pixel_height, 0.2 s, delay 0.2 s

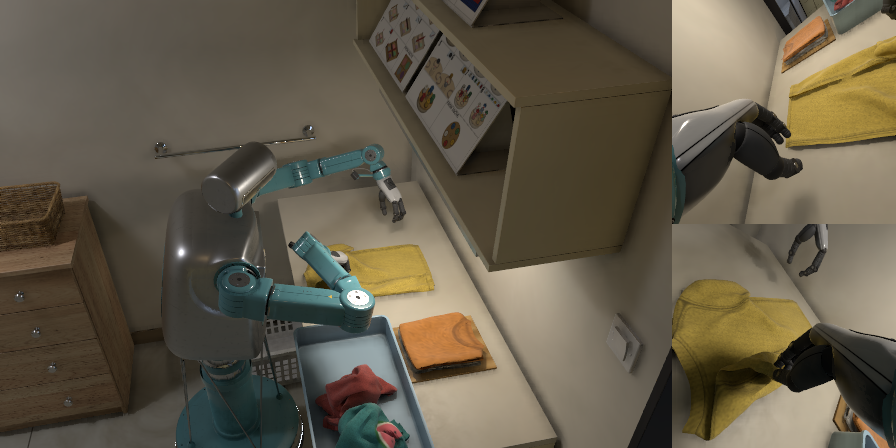R -40 1306 1456, 0 100 1, 82 -1 58, 0, tips 15 43 122, 21 55 125, 5 55 124. L 149 1260 1730, 0 100 0, -65 0 76, 37, tips 15 -21 124, 21 -73 126, 4 -73 125. Base. Camera 1378, -2 60 80, 100 3 0

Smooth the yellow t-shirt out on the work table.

R333277096500500500500t501512495i499489496m500497499 L389214117500500500499t500500500i500500500m500500500
